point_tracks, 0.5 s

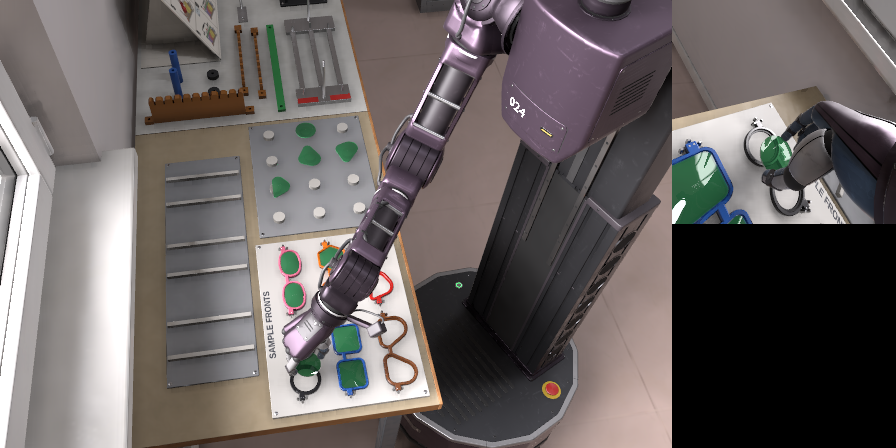R -49 236 1160, -2 59 81, -83 44 -34, 27, tips 12 12 105, 13 67 105, 6 37 59, -9 35 52, -18 34 48. Base. Camera 1119, 1 -58 -82
0: (305.3, 329.1, 1.063)
1: (318.0, 354.7, 1.168)
2: (294.8, 368.7, 1.152)
3: (0.012, 0.012, 0.105)
4: (0.013, 0.067, 0.105)
5: (0.006, 0.037, 0.059)
6: (-0.009, 0.035, 0.052)
7: (-0.018, 0.034, 0.048)
base: (0.000, 0.000, 0.000)

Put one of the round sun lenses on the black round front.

0: (303.1, 342.7, 1.060)
1: (312.3, 369.6, 1.163)
2: (296.3, 379.3, 1.152)
3: (0.013, 0.016, 0.105)
4: (0.013, 0.063, 0.105)
